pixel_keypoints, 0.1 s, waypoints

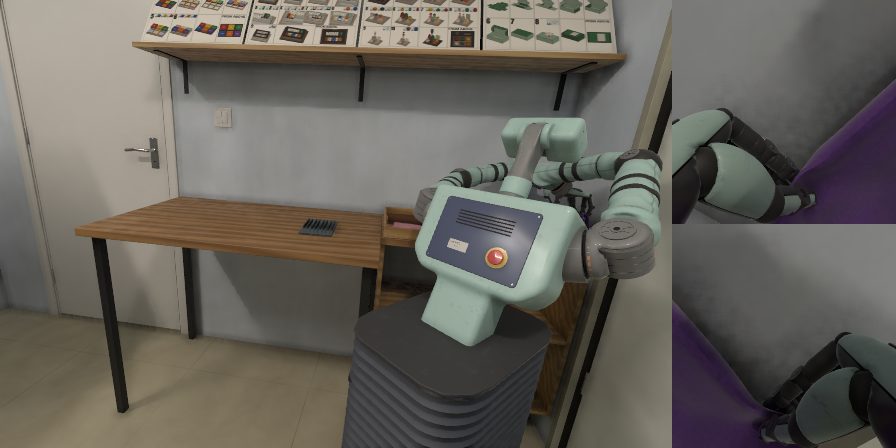R 850 -31 1141, 29 93 20, 94 -25 -21, 4, tips 8 27 106, 16 42 105, 4 45 107. L 881 -81 1330, 29 93 21, -95 25 21, 3, tips 17 -28 106, 17 -45 106, 3 -44 106. Base. Camera 1158, 6 -96 -27

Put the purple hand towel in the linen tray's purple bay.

R738436500739487499744485501t507522493i500490496m500492496 L710426501713470500716469502t497482494i499513495m501506497 B500500500
